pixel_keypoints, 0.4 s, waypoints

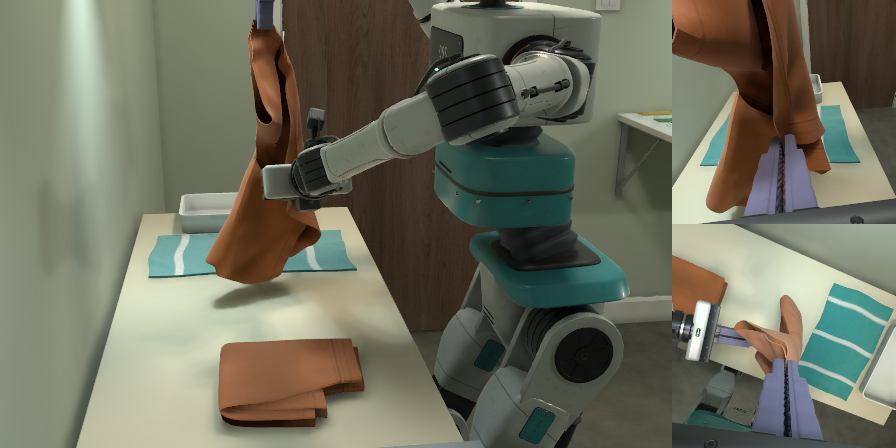R -116 -324 1378, -5 95 30, -36 -29 88, 2. L -77 -53 1425, -23 9 97, 97 -8 23, 4. Base. Camera 1344, 0 -95 -30

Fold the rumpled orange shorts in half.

R430110504428197506427197503 L467434486462453487445455486 B500500500
